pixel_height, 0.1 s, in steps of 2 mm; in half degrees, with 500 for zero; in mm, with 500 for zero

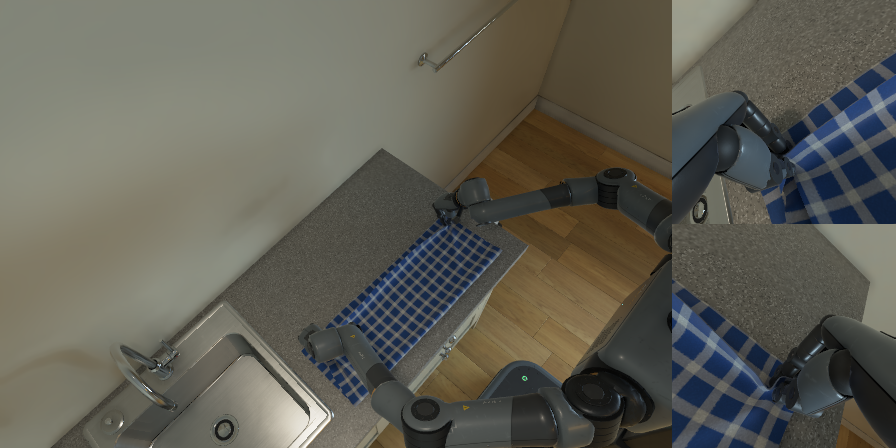R 220 1341 777, 15 98 -15, -70 21 68, 0, tips 14 40 123, 24 49 125, 6 51 126, -13 48 121. L -181 1342 378, 15 98 -14, 70 -20 -69, 0, tips 15 -42 123, 24 -50 125, 6 -50 126, -13 -47 121. Camera 2276, -9 86 50, 99 11 0

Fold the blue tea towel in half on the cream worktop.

R448221472501500500500t507534483i498479490m500487493r500500500 L324347471501500501500t506469484i498521489m500512493r499499500
